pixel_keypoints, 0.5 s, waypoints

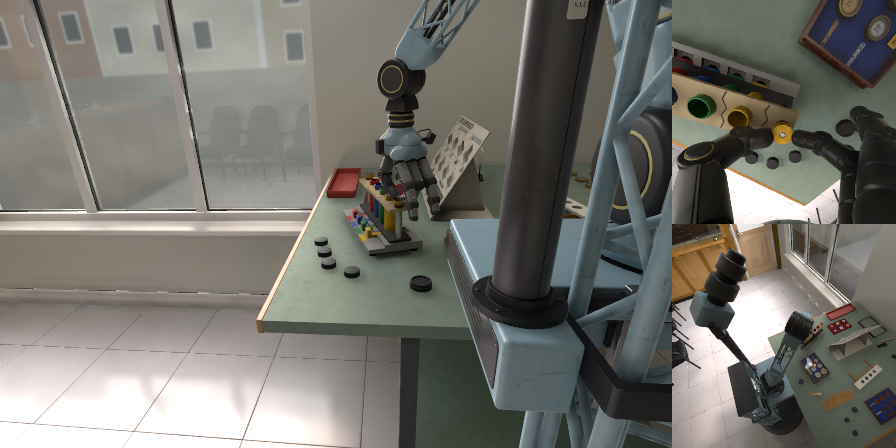R 157 -61 924, 5 92 38, 44 32 -84, 21, tips 0 -25 158, 30 95 176, 0 19 160, -30 94 176. Base. Camera 441, -5 -93 -38

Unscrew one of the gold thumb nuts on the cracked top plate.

R563390500559458505564467494t500499500i500501499m500501500r500501500 B500500500
